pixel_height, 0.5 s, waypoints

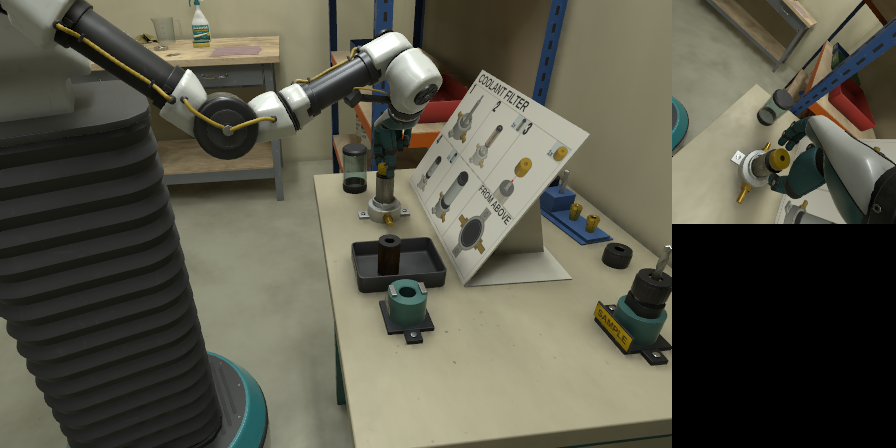R 95 373 848, 1 100 -1, -15 1 99, 44, tips 15 17 125, 23 76 125, 6 77 125, -10 41 66, -21 39 60. Base. Camera 491, -1 52 86, 100 2 0

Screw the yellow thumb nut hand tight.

R385164118500458500500t500500500i500500500m500500500r500500501l500500500 B500500500
